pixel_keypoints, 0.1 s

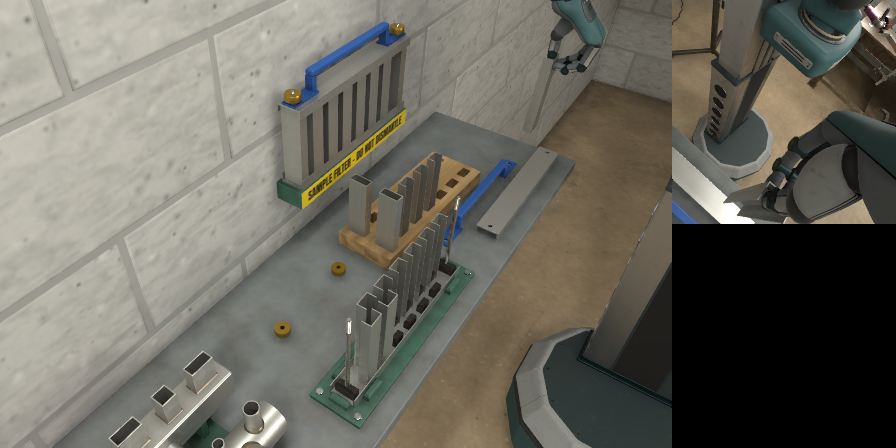R 399 -286 1030, -21 53 82, 82 55 -15, 0, tips 14 34 125, 22 45 119, 5 45 116. Base. Camera 844, 0 -74 -67

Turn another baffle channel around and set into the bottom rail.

R758180498713257499726268498t500518494i499495498m500495496 B531500500
